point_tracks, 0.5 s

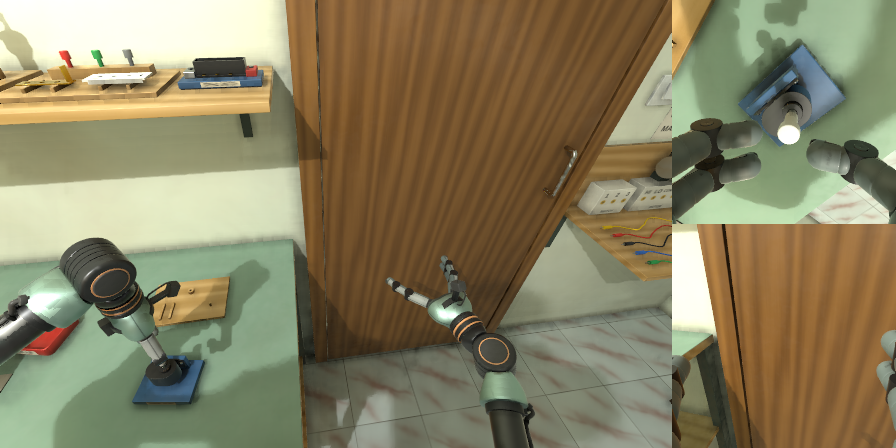R 198 117 723, -36 -53 77, 93 -26 26, 126, tips 0 -75 146, 12 74 147, -12 74 147. L -351 235 587, -8 73 68, 70 52 -48, 27, tips 0 22 129, 12 -21 131, -12 -22 130. Base. Camera 699, 0 -78 -63
0: (451.5, 310.1, 0.630)
1: (391.3, 281.8, 0.704)
2: (444.3, 263.2, 0.741)
3: (0.000, -0.075, 0.146)
4: (0.012, 0.074, 0.147)
5: (-0.012, 0.074, 0.147)
10: (129.3, 311.5, 0.505)
11: (158.1, 353.4, 0.576)
12: (147.9, 336.1, 0.598)
13: (0.000, 0.022, 0.129)
14: (0.012, -0.021, 0.131)
15: (-0.012, -0.022, 0.130)
base: (0.000, 0.000, 0.000)

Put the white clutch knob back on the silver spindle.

0: (451.7, 310.2, 0.630)
1: (391.4, 281.9, 0.704)
2: (444.4, 263.3, 0.741)
10: (141.3, 313.8, 0.493)
11: (169.6, 336.3, 0.591)
12: (156.7, 317.7, 0.602)
13: (0.000, 0.023, 0.129)
15: (-0.012, -0.021, 0.131)
